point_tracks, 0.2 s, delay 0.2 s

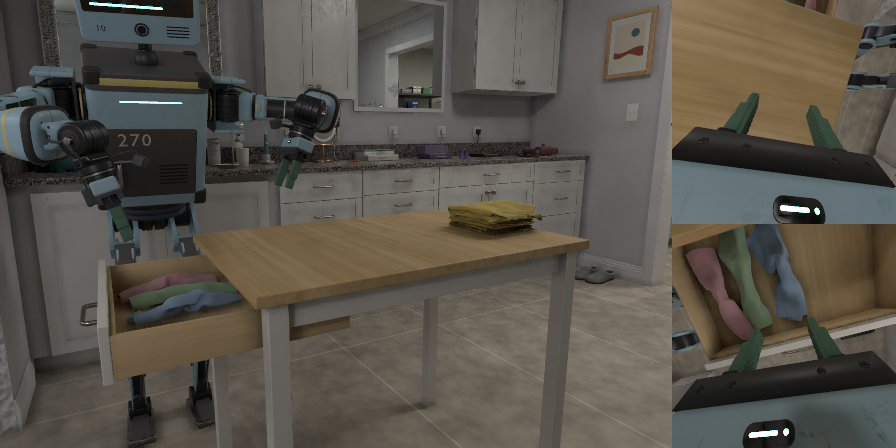R -443 20 956, 31 92 23, 42 9 -91, 62. L -138 -110 1208, -33 94 -1, -46 -15 87, 67. Base. Camera 1017, -1 -98 -18
0: (101.8, 178.7, 0.929)
1: (125.9, 230.3, 0.993)
2: (125.8, 234.4, 0.919)
10: (298.1, 139.5, 1.209)
11: (277.7, 180.6, 1.246)
12: (289.4, 183.0, 1.170)
base: (0.000, 0.000, 0.000)

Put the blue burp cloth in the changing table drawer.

0: (118.0, 191.6, 0.935)
1: (135.3, 243.9, 0.996)
2: (137.0, 248.9, 0.920)
10: (312.0, 140.0, 1.247)
11: (288.6, 178.3, 1.281)
12: (300.8, 181.0, 1.205)
